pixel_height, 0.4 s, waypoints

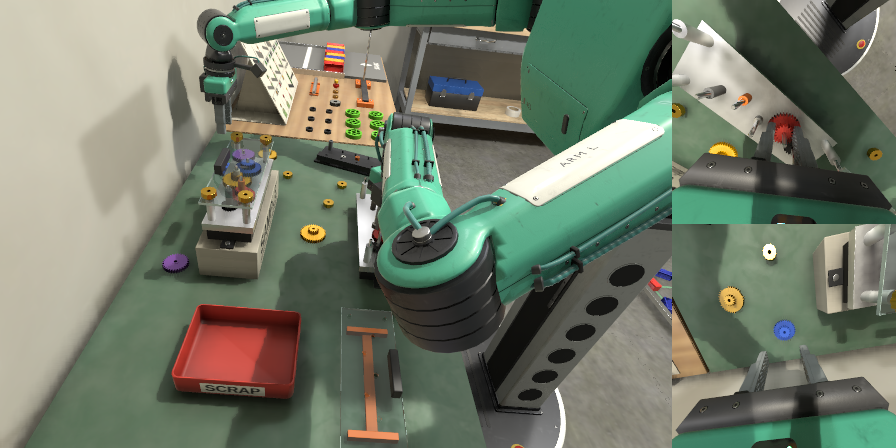R -229 418 886, -1 100 0, -2 0 -100, 46. L 154 486 614, 1 100 0, 52 0 -85, 25. Base. Camera 552, 6 62 78, 99 -10 0

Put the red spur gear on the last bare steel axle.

R223123135500500500500 L385229065500500501475 B500500500
